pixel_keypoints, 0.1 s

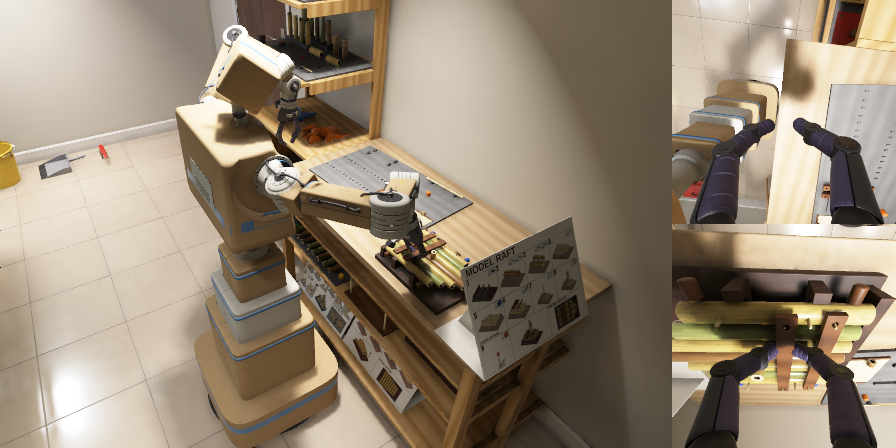R 250 91 1425, 28 63 72, -53 -53 66, 13, tips 0 -14 145, 0 16 146. L -186 -324 1790, -7 77 63, 75 -37 54, 20, tips 0 19 146, 0 -18 146. Base. Camera 1010, 1 -80 -60

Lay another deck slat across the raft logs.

R572507501581545504576540498t500528483i500459473 L452333500455374498449376502i500501500
